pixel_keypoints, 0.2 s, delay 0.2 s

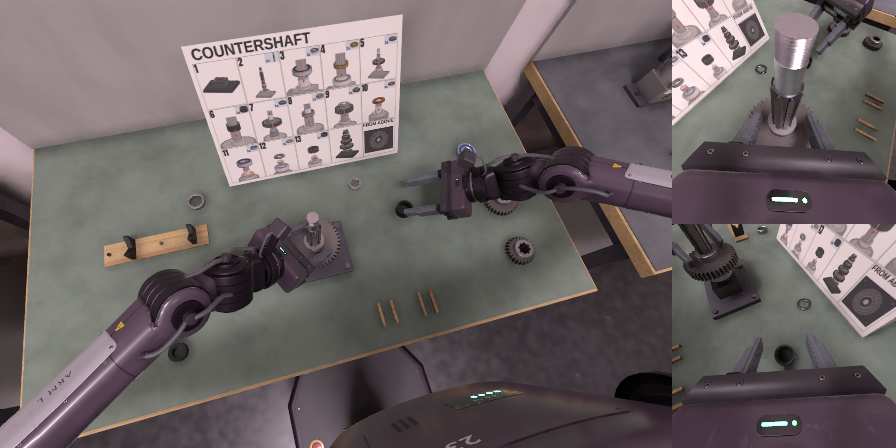R 165 -59 729, -79 11 61, 14 -93 35, 62. L -43 33 651, 54 -26 80, 67 70 -23, 60. Base. Camera 1577, 5 -35 -94

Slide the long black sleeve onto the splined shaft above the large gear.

R630443501573487498575431503 L433555497490546497463502497 B500500500
